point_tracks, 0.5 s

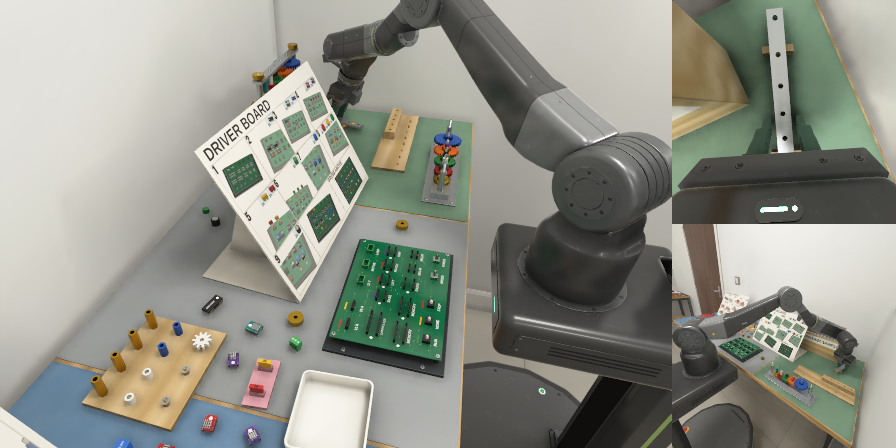R -2 -312 1289, -29 61 73, 57 -51 65, 34. Camera 1372, 1 -79 -62
0: (347.3, 81.6, 1.201)
1: (329.1, 119.7, 1.272)
2: (339.6, 113.1, 1.307)

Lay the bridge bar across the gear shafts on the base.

0: (347.5, 78.1, 1.195)
1: (332.6, 114.5, 1.276)
2: (336.5, 112.0, 1.289)
